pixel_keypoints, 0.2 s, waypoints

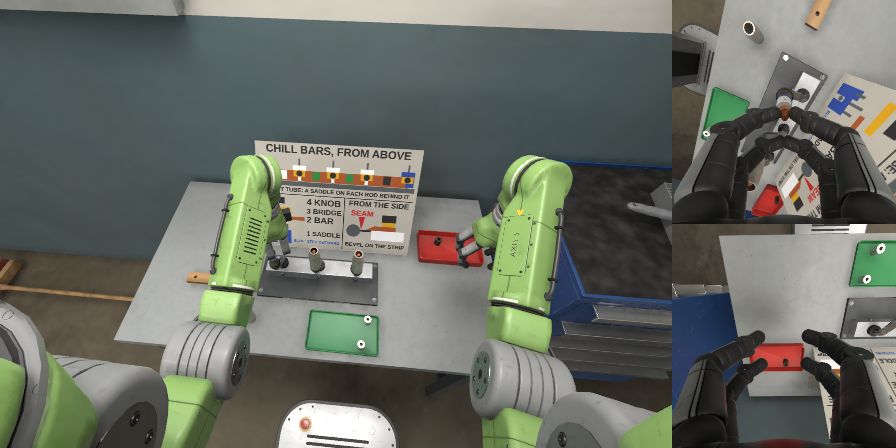R 324 77 706, 0 57 82, -100 -6 4, 40, tips 18 -28 147, 18 28 147, -18 28 146, -18 -28 146. L -146 59 772, 0 58 82, -33 -77 55, 7, tips 19 12 145, 18 -11 144, -18 -5 142, -18 5 142. Base. Head 5 55. Camera 1647, 0 -57 -82

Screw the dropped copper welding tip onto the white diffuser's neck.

R662505501t500500500i500500500m500500500r500500500 L433493499441530497441540502t500479489i501532481m500525485r500475485 B500500500 E500500
